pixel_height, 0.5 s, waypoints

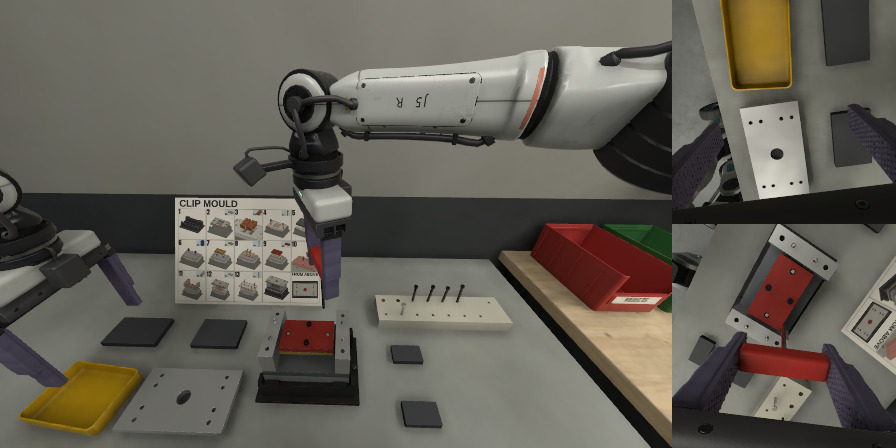R -23 271 288, 1 100 0, -37 1 93, 75. L -398 350 228, 0 100 0, 3 0 100, 128. Base. Camera 527, 0 51 86, 100 0 0

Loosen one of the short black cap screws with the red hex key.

R302279249500524501490 L098332178500500500500 B500500500
